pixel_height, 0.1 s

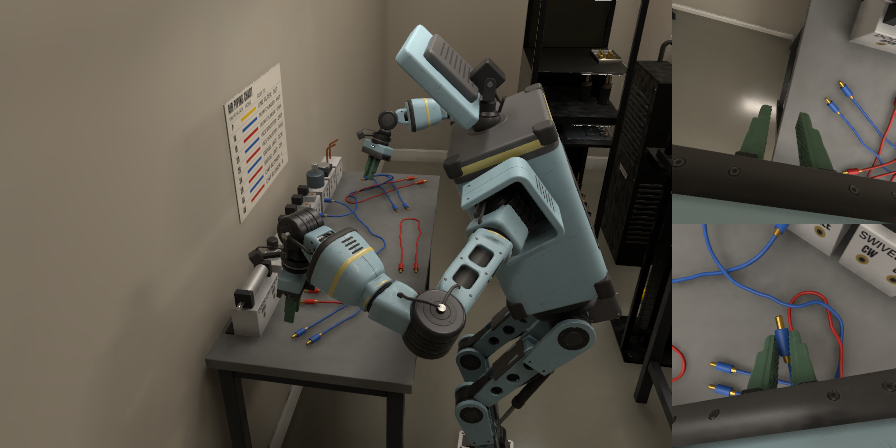R 85 815 1841, -34 91 -24, -57 1 82, 13. L -123 729 948, -16 99 4, 21 0 98, 28. Base. Camera 916, -2 48 88, 100 4 0

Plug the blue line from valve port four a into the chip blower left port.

R362169103501518500487 L291310187 B500500500
